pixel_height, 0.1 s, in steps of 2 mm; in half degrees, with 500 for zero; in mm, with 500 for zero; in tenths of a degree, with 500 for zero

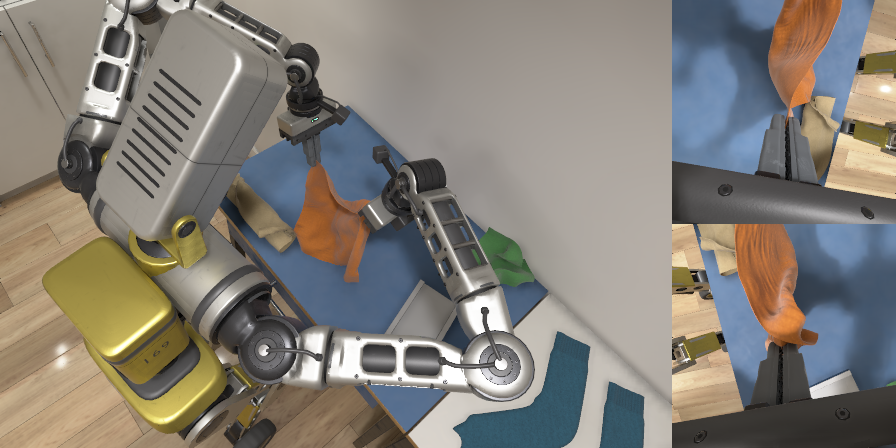R 156 759 478, -19 96 22, 77 0 64, 2. L 37 759 621, 19 96 -23, -76 0 -65, 2. Base. Camera 1789, 9 85 52, 99 -11 0

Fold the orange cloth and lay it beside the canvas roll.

R378219505500500499498 L320159505501500500503 B500500500
